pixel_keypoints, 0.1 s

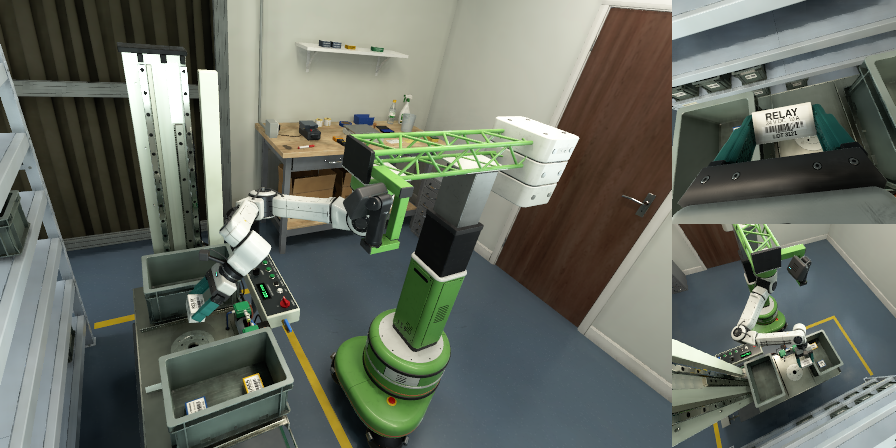R -382 223 995, -72 69 7, -42 -51 75, 77. Camera 986, 13 -85 -52

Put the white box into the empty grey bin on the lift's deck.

R383559530354616538351584529
